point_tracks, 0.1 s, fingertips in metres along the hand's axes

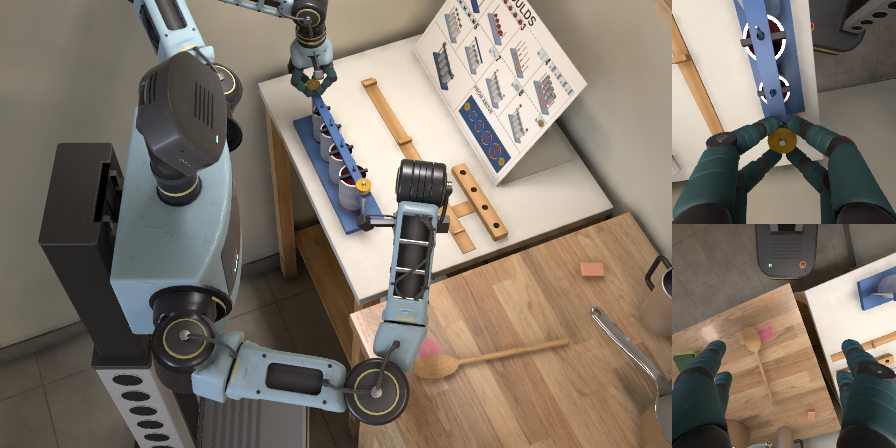R 123 58 1475, 0 53 85, -1 -85 53, 112, tips 19 -66 131, 19 66 131, -19 66 131, -19 -66 131. L -50 -292 1841, -1 53 85, -98 16 -10, 6, tips 19 10 131, 19 -12 131, -19 -9 131, -19 10 131. Base. Camera 1550, 0 -53 -85
0: (414.6, 219.2, 1.373)
1: (411.0, 292.7, 1.440)
2: (406.7, 224.2, 1.510)
3 thumb: (0.019, -0.066, 0.131)
4 index: (0.019, 0.066, 0.131)
5 middle: (-0.019, 0.066, 0.131)
6 ring: (-0.019, -0.066, 0.131)
10: (310.1, 42.0, 1.739)
11: (305.2, 83.5, 1.840)
12: (317.2, 81.8, 1.842)
13 thumb: (0.019, 0.010, 0.131)
14 index: (0.019, -0.012, 0.131)
15 middle: (-0.019, -0.009, 0.131)
16 ring: (-0.019, 0.010, 0.131)
base: (0.000, 0.000, 0.000)

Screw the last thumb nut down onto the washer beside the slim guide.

0: (414.6, 219.4, 1.373)
1: (411.0, 292.9, 1.440)
2: (406.8, 224.3, 1.510)
10: (310.3, 42.2, 1.739)
11: (305.2, 86.6, 1.835)
12: (317.6, 79.1, 1.846)
13 thumb: (0.019, 0.015, 0.131)
14 index: (0.019, -0.017, 0.131)
15 middle: (-0.019, -0.014, 0.131)
16 ring: (-0.019, 0.015, 0.131)
